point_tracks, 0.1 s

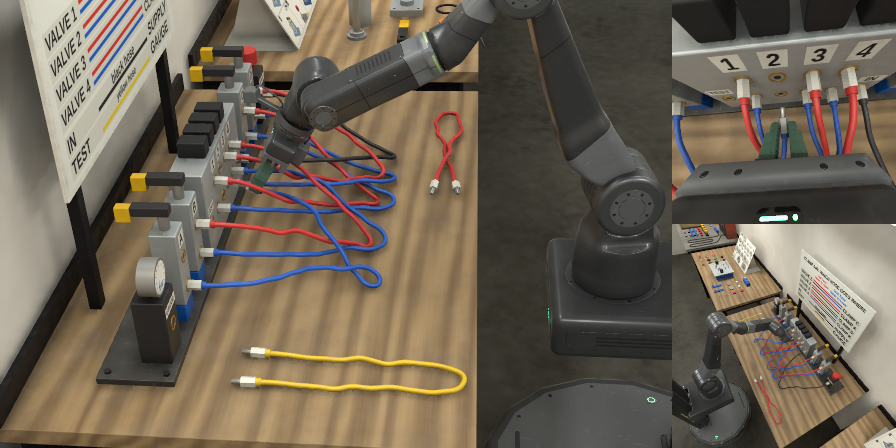R -138 -73 1833, -48 70 53, 12 -54 83, 13. Base. Camera 1025, -5 -84 -54
0: (288.1, 130.7, 1.770)
1: (255.0, 186.4, 1.819)
2: (258.4, 176.9, 1.846)
base: (0.000, 0.000, 0.000)

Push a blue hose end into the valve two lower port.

0: (279.8, 137.8, 1.780)
1: (248.9, 191.7, 1.835)
2: (251.0, 185.8, 1.852)
